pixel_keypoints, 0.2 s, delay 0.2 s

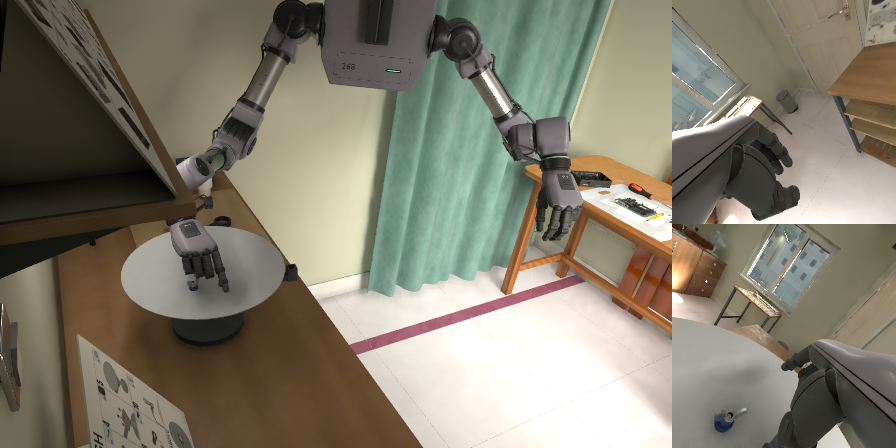R -273 124 1091, 9 95 29, 61 17 -78, 76, tips 14 -17 121, 26 103 125, 5 44 74, -11 40 66, -27 38 59. L 477 16 1155, -9 86 50, -15 -51 85, 23, tips 15 -28 124, 22 -66 125, 5 -65 125, -11 -40 66, -27 -38 60. Base. Camera 857, 9 -86 -50

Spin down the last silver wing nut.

R357519469360591468376609471t502507503i500502499m500500500r500500499l500500499 L722439499701501502712517497t500500500i500500500m500500500r500500500l500500500 B500500500
